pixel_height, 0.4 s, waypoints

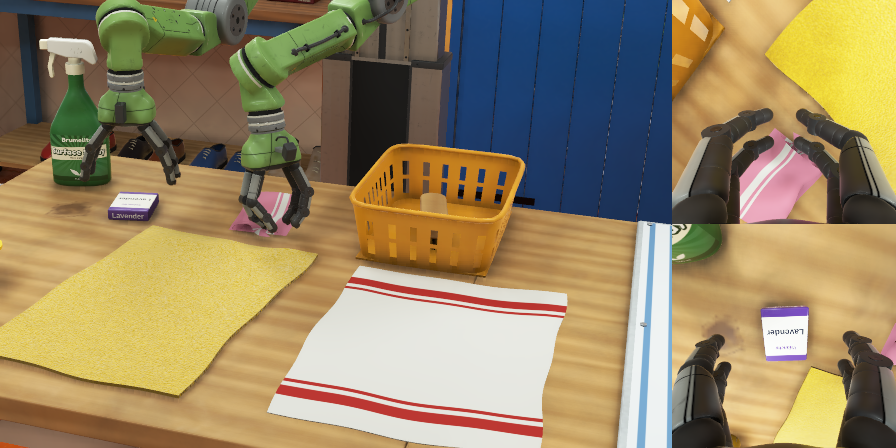R -337 613 1711, 0 100 0, 100 0 -6, 126, tips 18 -74 146, 18 74 146, -18 74 146, -18 -74 146. L -76 653 1606, 14 98 -16, -90 6 -44, 24, tips 19 20 146, 18 -20 146, -18 -19 146, -18 20 146. Camera 685, 1 38 93, 100 -3 0

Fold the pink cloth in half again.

R129172072t500500500i500499500m500500500r500501500 L278227020498500498486t500493499i500508499m500508499r500492499
